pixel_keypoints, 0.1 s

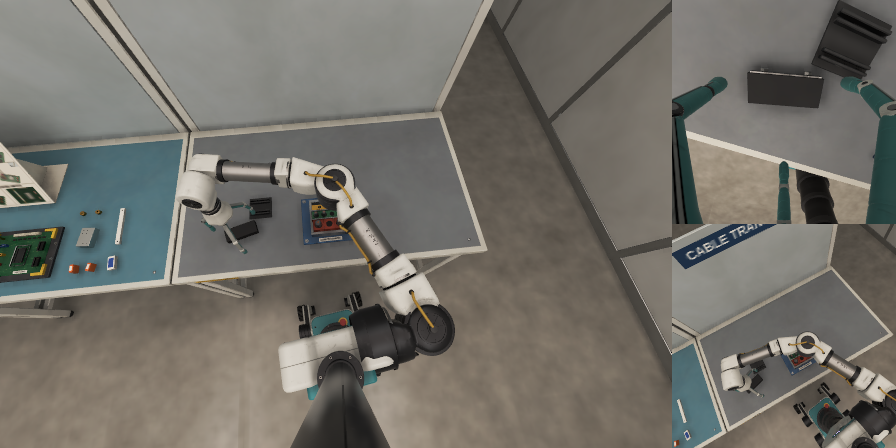R -359 24 921, 0 37 93, 100 5 -2, 160, tips 0 -86 199, 75 43 200, -75 43 200. Base. Camera 945, 0 -36 -93

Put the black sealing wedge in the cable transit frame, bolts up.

R388491513380505513424515509t500500500i500500500m500500500 B500500500
